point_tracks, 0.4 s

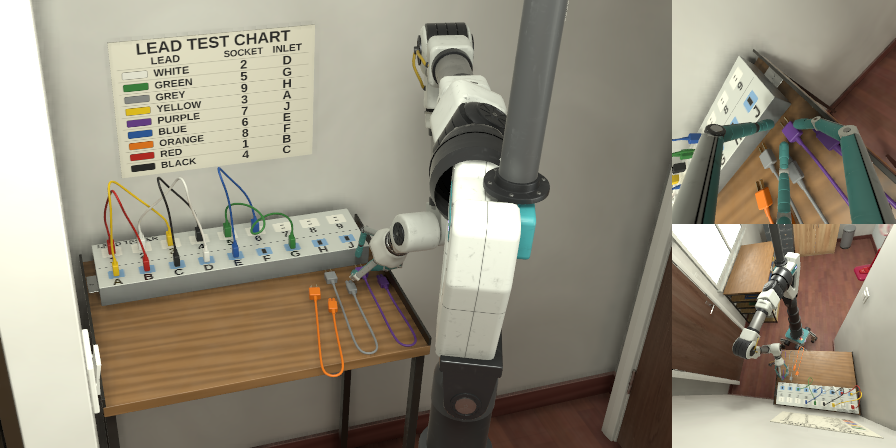R 60 92 2140, -33 26 91, 31 94 -15, 34, tips 0 -24 200, 20 12 200, -20 12 200. Base. Camera 2116, 3 -83 -56
0: (381.2, 251.2, 2.031)
1: (357.5, 252.2, 2.144)
2: (365.1, 274.9, 2.136)
3: (0.000, -0.024, 0.200)
4: (0.020, 0.012, 0.200)
5: (-0.020, 0.012, 0.200)
base: (0.000, 0.000, 0.000)

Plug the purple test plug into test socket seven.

0: (380.3, 256.7, 2.043)
1: (356.7, 256.9, 2.157)
2: (364.5, 280.7, 2.148)
3: (0.000, -0.025, 0.200)
4: (0.022, 0.013, 0.200)
5: (-0.022, 0.013, 0.200)
